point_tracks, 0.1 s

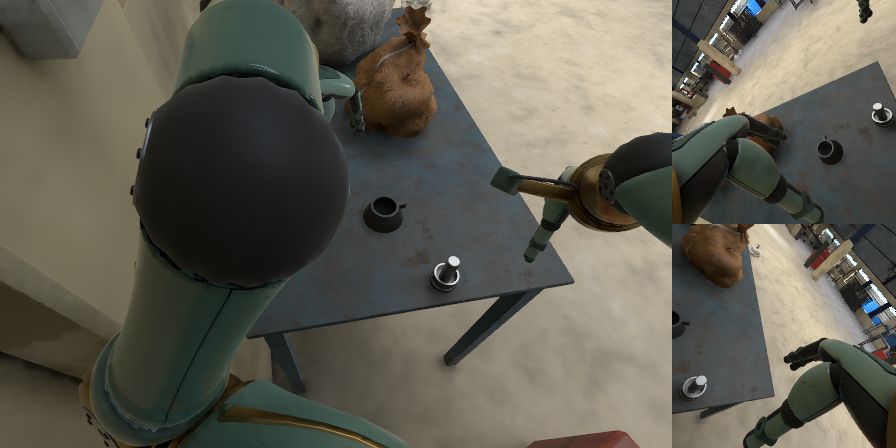R 251 1 415, 0 58 82, 58 -67 47, 81, tips 13 -10 103, 18 89 104, 3 89 105. L -3 -110 450, -1 58 81, -68 59 -43, 81, tips 13 8 104, 20 -85 106, 5 -87 105. Camera 1395, 0 -58 -82
0: (607.3, 148.7, 0.317)
1: (530.5, 253.3, 0.391)
2: (554.7, 197.5, 0.439)
3: (0.013, -0.010, 0.103)
4: (0.018, 0.089, 0.104)
5: (0.003, 0.089, 0.105)
10: (332.6, 47.3, 0.353)
11: (304.8, 158.3, 0.429)
12: (357.5, 120.7, 0.472)
13: (0.013, 0.008, 0.104)
14: (0.020, -0.085, 0.106)
15: (0.005, -0.087, 0.105)

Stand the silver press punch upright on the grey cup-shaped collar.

0: (607.0, 148.7, 0.317)
1: (530.2, 253.4, 0.391)
2: (554.5, 197.5, 0.439)
10: (363.7, 76.9, 0.379)
11: (331.8, 174.7, 0.458)
12: (382.1, 140.7, 0.496)
13: (0.013, 0.003, 0.105)
15: (0.005, -0.086, 0.105)
